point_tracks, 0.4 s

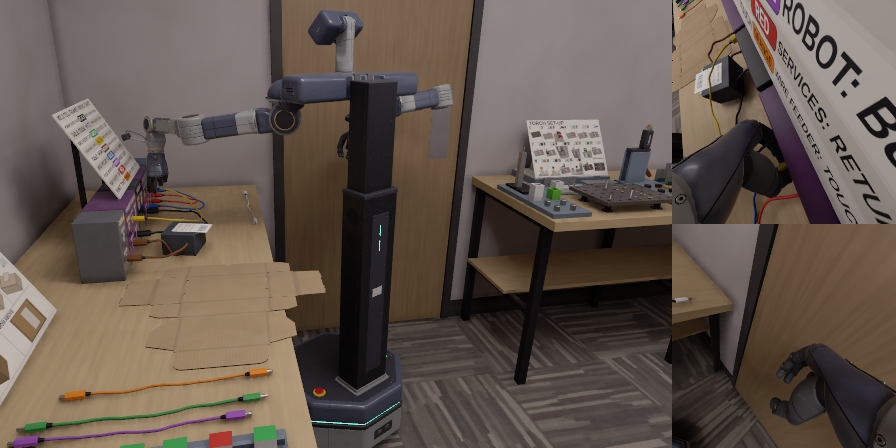R 39 -314 2271, -19 96 22, -59 -29 75, 29, tips 15 25 125, 23 69 126, 7 68 125, -10 40 66, -21 40 59. L -697 -138 1894, -23 71 67, -27 -70 66, 9, tips 13 -34 124, 25 -57 126, 7 -59 125, -10 -43 56, -22 -42 51. Base. Camera 667, 2 -94 -35
0: (348.6, 127.9, 2.244)
1: (346.7, 155.2, 2.253)
2: (340.3, 153.2, 2.290)
3: (0.015, 0.025, 0.125)
4: (0.023, 0.069, 0.126)
5: (0.007, 0.068, 0.125)
6: (-0.010, 0.040, 0.066)
7: (-0.021, 0.040, 0.059)
10: (151.0, 161.6, 1.814)
11: (151.4, 184.1, 1.904)
12: (151.6, 189.2, 1.884)
13: (0.013, -0.034, 0.124)
14: (0.025, -0.057, 0.126)
15: (0.007, -0.059, 0.125)
16: (-0.010, -0.043, 0.056)
17: (-0.022, -0.042, 0.051)
base: (0.000, 0.000, 0.000)

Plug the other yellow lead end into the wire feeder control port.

0: (348.5, 127.8, 2.244)
1: (346.6, 155.2, 2.253)
2: (340.2, 153.2, 2.289)
4: (0.023, 0.068, 0.126)
6: (-0.010, 0.040, 0.065)
7: (-0.022, 0.040, 0.058)
10: (151.4, 161.6, 1.815)
11: (151.7, 183.7, 1.906)
12: (151.9, 189.4, 1.884)
13: (0.014, -0.031, 0.124)
14: (0.024, -0.060, 0.126)
15: (0.007, -0.061, 0.126)
17: (-0.021, -0.041, 0.051)
